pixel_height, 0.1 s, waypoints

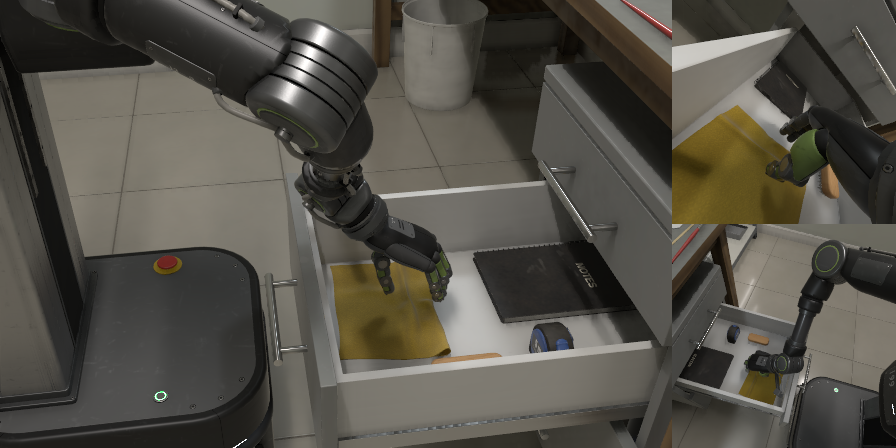R 102 707 826, 4 100 -4, 100 -4 4, 47, tips 16 19 113, 25 82 114, 6 82 114, -11 82 112, -28 82 98. Camera 752, 0 59 81, 100 1 0

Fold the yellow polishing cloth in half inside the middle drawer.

R411282044500500500503t500498500i500501500m500500500r500501500l500502500
